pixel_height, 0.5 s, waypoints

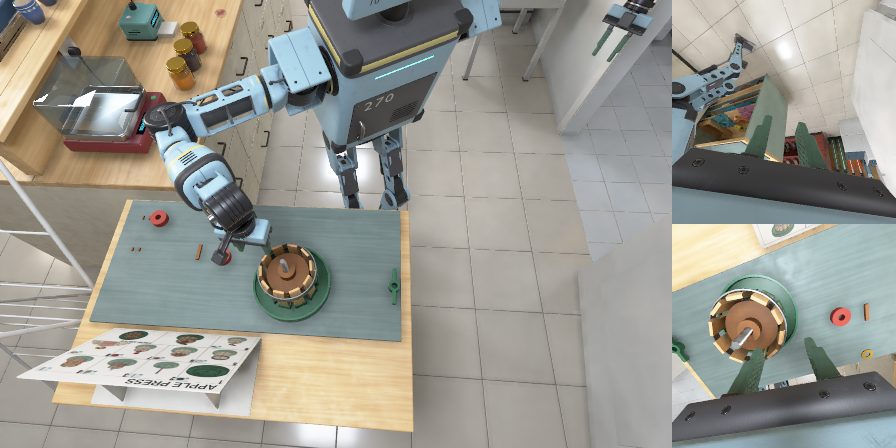R -234 831 363, 0 100 0, -99 0 16, 56. L 770 802 964, -31 87 -37, 75 -2 -66, 34. Base. Camera 1051, -4 89 45, 100 4 0

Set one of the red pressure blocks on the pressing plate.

R215243133500493500516 L602054248
